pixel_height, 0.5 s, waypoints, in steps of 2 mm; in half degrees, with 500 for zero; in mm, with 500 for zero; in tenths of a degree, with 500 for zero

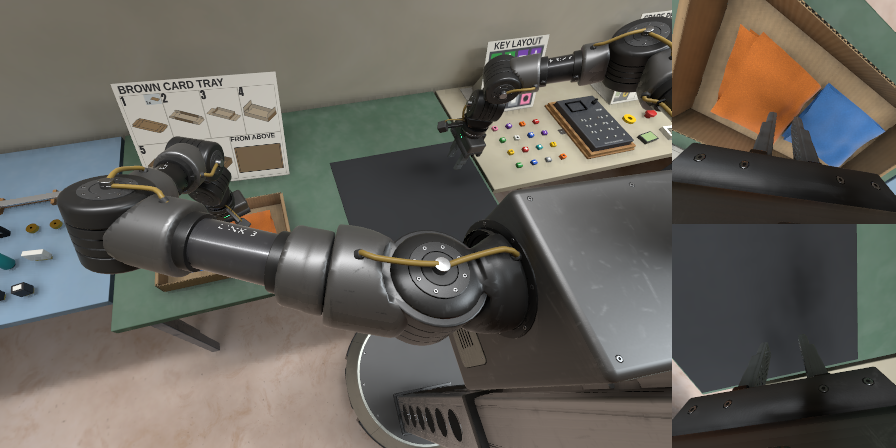R 402 745 646, 0 100 0, -21 0 98, 40. L -241 760 395, 0 100 0, -83 1 -57, 22. Base. Camera 1606, 4 88 48, 100 -4 0

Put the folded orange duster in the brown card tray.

R454159430500500500500 L237229425500455500500 B500500500
